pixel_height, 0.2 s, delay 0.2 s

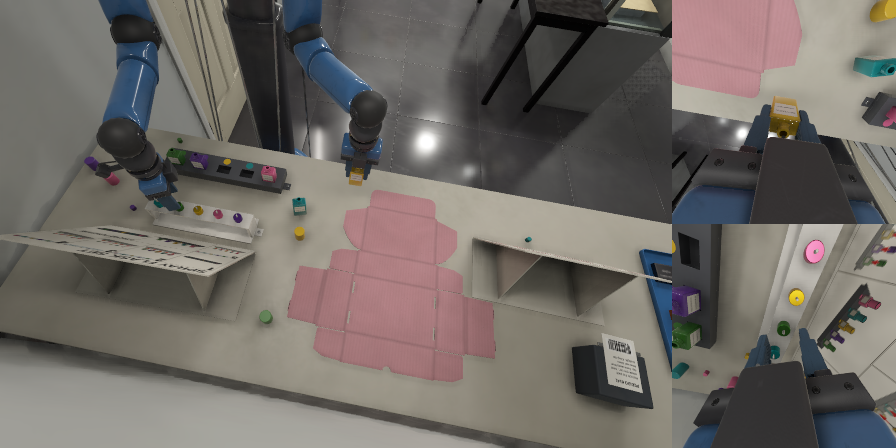R -382 705 409, 0 100 1, 33 0 -94, 42. L 99 693 500, 1 100 0, -99 1 16, 37. Base. Camera 827, 5 90 44, 100 -6 0

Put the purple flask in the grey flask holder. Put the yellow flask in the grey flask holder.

R170197122 L312162143500500501491 B500500500
